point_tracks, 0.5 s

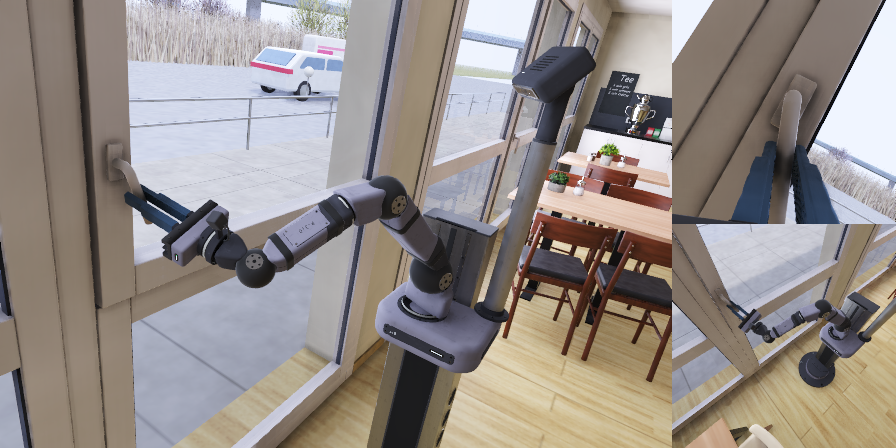R -377 -53 851, -86 -49 18, 47 -58 67, 18. Camera 1556, 14 -92 -37
0: (186.8, 225.7, 0.830)
1: (128.7, 200.2, 0.838)
2: (143.9, 189.7, 0.863)

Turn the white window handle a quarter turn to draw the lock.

0: (199.9, 210.9, 0.844)
1: (142.6, 191.8, 0.857)
2: (148.6, 183.6, 0.865)
